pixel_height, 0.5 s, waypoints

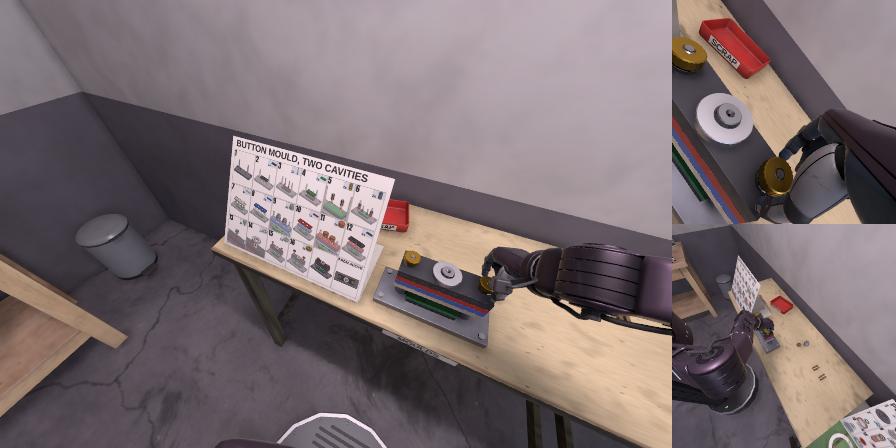R 286 408 238, 1 100 -1, 16 1 99, 25, tips 12 13 105, 13 65 106, 5 37 62, -8 34 55, -17 32 50. Base. Camera 559, 0 72 69, 100 0 0

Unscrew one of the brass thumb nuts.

R489283151500573499501t500500500i500500500m499500500l500500500 B500500500
